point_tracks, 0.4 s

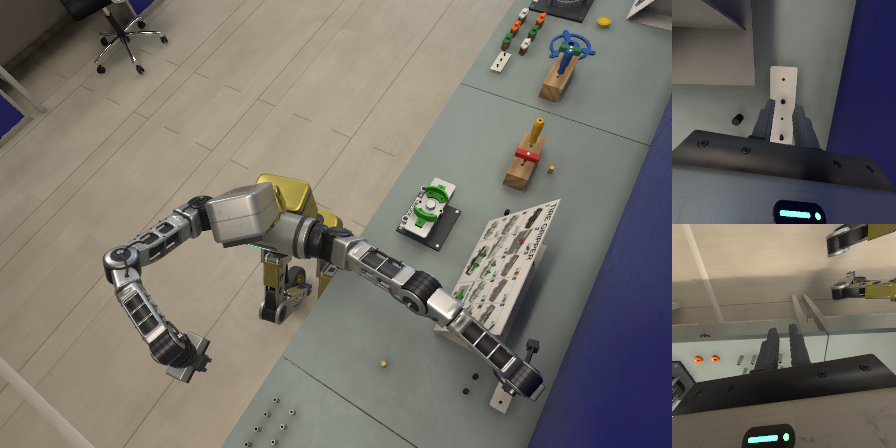R -357 379 1153, 13 47 87, 39 -84 39, 16. L 474 407 1131, 28 31 91, 73 55 -41, 26. Base. Camera 1316, -13 -46 -88
0: (183.6, 354.2, 1.048)
1: (199.9, 369.2, 1.147)
2: (206.6, 356.6, 1.160)
10: (518.3, 377.1, 1.021)
11: (520.9, 382.1, 1.121)
12: (505.5, 370.1, 1.140)
base: (0.000, 0.000, 0.000)

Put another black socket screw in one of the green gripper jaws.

0: (183.5, 354.1, 1.049)
1: (199.8, 369.1, 1.147)
2: (206.5, 356.5, 1.160)
10: (517.5, 378.1, 1.032)
11: (519.9, 382.6, 1.133)
12: (504.3, 371.2, 1.151)
